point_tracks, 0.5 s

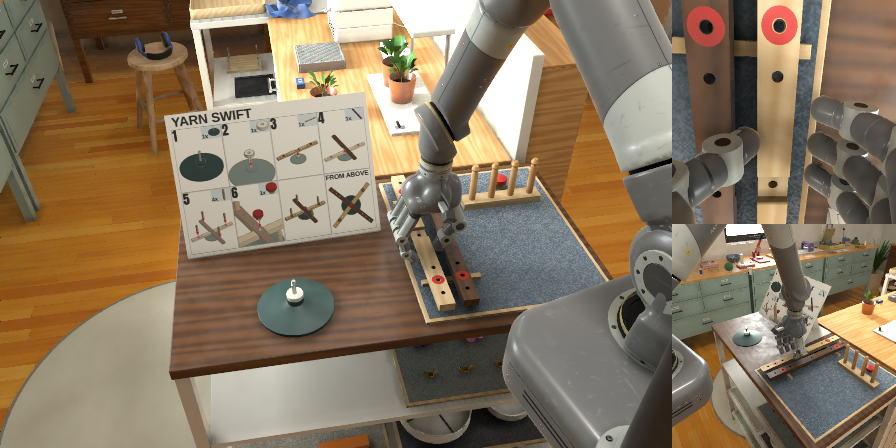R 178 38 1245, -2 78 63, -99 7 -13, 36, tips 0 -31 175, 30 28 178, 0 29 178, -30 29 178. Base. Camera 885, -4 -77 -64
0: (430.4, 193.8, 1.170)
1: (436.9, 240.9, 1.248)
2: (409.7, 243.1, 1.241)
3: (0.000, -0.031, 0.175)
4: (0.030, 0.028, 0.178)
5: (0.000, 0.029, 0.178)
6: (-0.030, 0.029, 0.178)
base: (0.000, 0.000, 0.000)

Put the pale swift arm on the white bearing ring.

0: (430.0, 194.5, 1.170)
1: (436.8, 241.4, 1.249)
2: (409.0, 243.6, 1.242)
3: (0.000, -0.032, 0.176)
6: (-0.030, 0.030, 0.178)
